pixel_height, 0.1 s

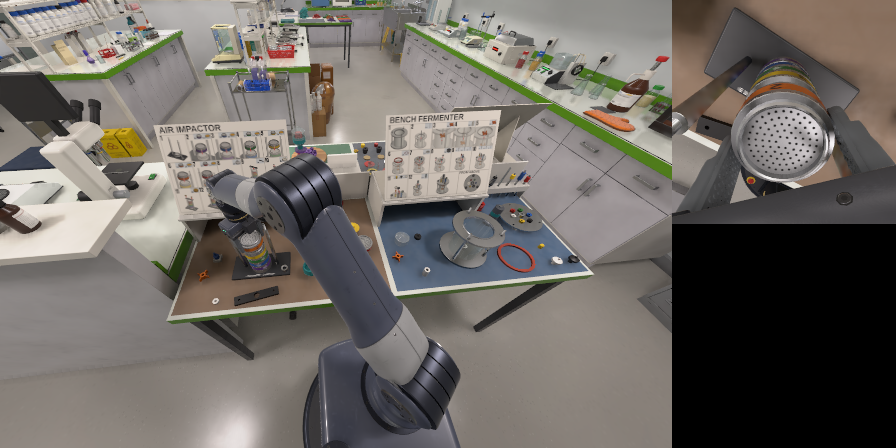R -274 583 436, 0 100 0, 57 0 82, 71. Base. Head -6 49. Camera 751, 0 75 66, 100 0 0

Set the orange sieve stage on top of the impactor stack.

R250241162500500500493 B500500500
